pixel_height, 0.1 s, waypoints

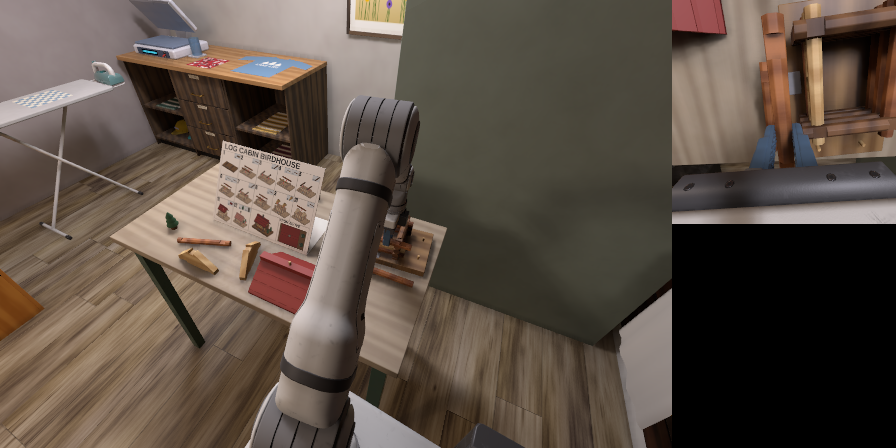R 157 657 660, 0 100 0, 41 0 91, 19. Base. Head -59 42. Camera 793, 0 67 74, 100 0 0

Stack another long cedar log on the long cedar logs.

R392214132500505500490 B500500500 E501500
